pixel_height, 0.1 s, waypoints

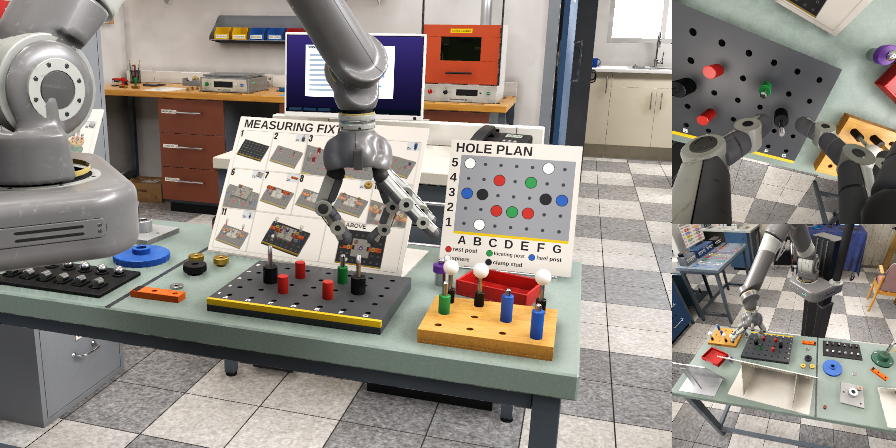R 42 341 1204, 4 100 1, 100 -4 -2, 25, tips 0 -25 176, 30 124 158, 0 23 178, -30 122 160. Base. Camera 440, 0 26 97, 100 -1 0

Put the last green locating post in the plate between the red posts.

R388239098500545502499t500500500i500500500m500500500r500504497 B501500501
